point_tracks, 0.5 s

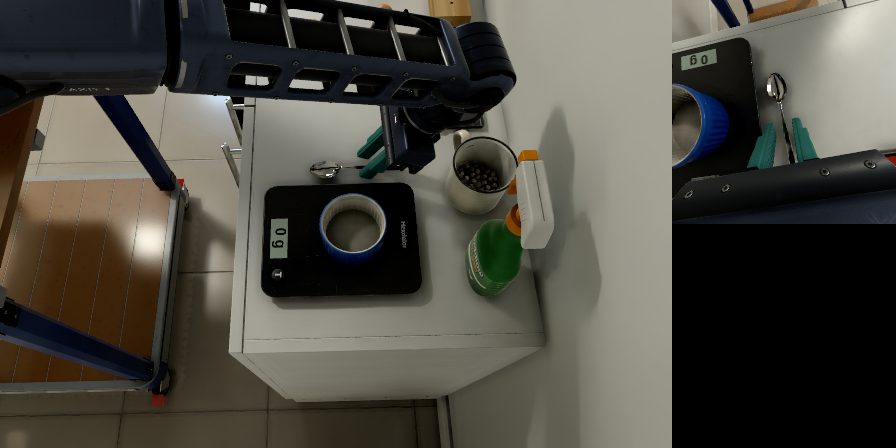R 47 -92 755, -49 38 79, -6 -91 40, 24. Camera 679, -2 -40 -92
0: (416.0, 117.1, 0.660)
1: (368.1, 173.9, 0.746)
2: (365.5, 148.4, 0.763)

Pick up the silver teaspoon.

0: (415.4, 120.4, 0.667)
1: (367.4, 169.3, 0.758)
2: (366.2, 157.7, 0.766)
